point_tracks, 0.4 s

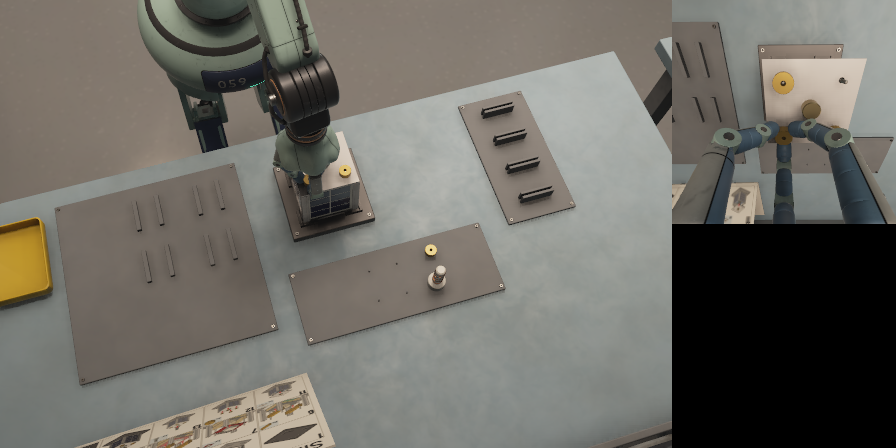R -43 -73 1137, 0 41 91, 97 22 -10, 14, tips 0 -15 146, 13 6 145, -13 8 146. Base. Camera 1136, 0 -41 -91
0: (306.1, 139.3, 1.027)
1: (298.6, 175.4, 1.138)
2: (318.7, 179.9, 1.135)
3: (0.000, -0.015, 0.146)
4: (0.013, 0.006, 0.145)
5: (-0.013, 0.008, 0.146)
base: (0.000, 0.000, 0.000)

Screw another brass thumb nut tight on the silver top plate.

0: (306.1, 139.1, 1.027)
1: (306.2, 172.6, 1.140)
2: (311.2, 182.5, 1.133)
3: (0.000, -0.003, 0.141)
4: (0.000, 0.001, 0.139)
5: (-0.001, 0.000, 0.139)
